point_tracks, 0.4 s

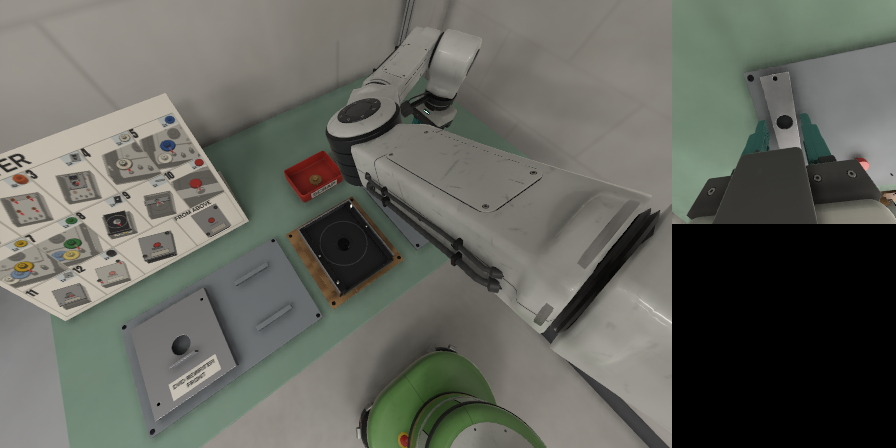R 239 -235 683, 0 44 90, 56 75 -36, 46. Base. Head -34 64. Camera 542, 0 -44 -90
0: (435.3, 102.1, 0.575)
1: (411.7, 132.7, 0.695)
2: (427.6, 147.2, 0.671)
base: (0.000, 0.000, 0.000)
head: (-0.602, 1.119)

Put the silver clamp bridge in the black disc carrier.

0: (434.6, 104.8, 0.581)
1: (411.3, 134.6, 0.701)
2: (427.1, 149.1, 0.677)
